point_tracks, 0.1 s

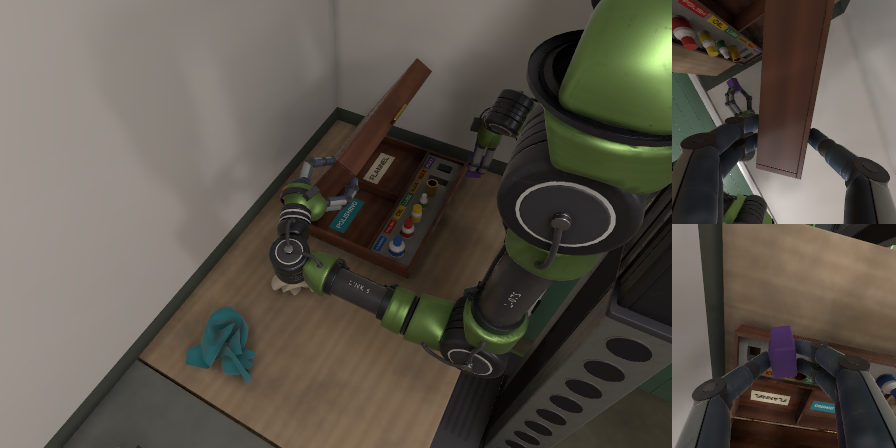R 350 -155 1168, -7 56 82, -20 80 -56, 21, tips 0 -20 145, 12 18 147, -12 18 147. L 8 -106 981, 61 -53 60, -66 -76 0, 46, tips 0 32 145, 12 -31 146, -12 -30 146. Base. Camera 983, -3 -61 -79
0: (491.4, 125.8, 1.069)
1: (475.1, 155.2, 1.179)
2: (474.5, 167.0, 1.156)
3: (0.000, -0.020, 0.145)
4: (0.012, 0.018, 0.147)
5: (-0.012, 0.018, 0.147)
10: (302.0, 201.0, 0.909)
11: (328.8, 160.8, 0.981)
12: (349.3, 184.4, 0.981)
13: (0.000, 0.032, 0.145)
14: (0.012, -0.031, 0.146)
15: (-0.012, -0.030, 0.146)
base: (0.000, 0.000, 0.000)

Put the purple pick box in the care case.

0: (491.2, 125.8, 1.069)
1: (474.9, 157.3, 1.175)
2: (474.5, 164.8, 1.160)
3: (0.000, -0.006, 0.139)
4: (0.012, 0.005, 0.142)
5: (-0.012, 0.005, 0.142)
10: (292.1, 194.4, 0.909)
11: (322.3, 158.2, 0.982)
12: (338.8, 175.6, 0.978)
13: (0.000, 0.022, 0.143)
14: (0.012, -0.020, 0.144)
15: (-0.012, -0.020, 0.144)
